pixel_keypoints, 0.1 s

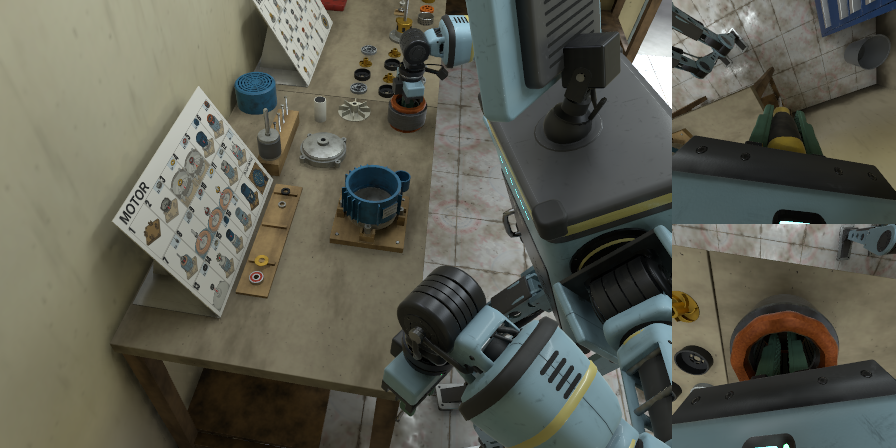R 201 -315 1497, 0 68 74, 18 73 -66, 12. L 109 229 699, 0 67 74, -71 52 -48, 29. Base. Camera 927, 1 -67 -74

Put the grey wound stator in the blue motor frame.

R573284506567335505570345505 L592688500575761510585747490 B500500500
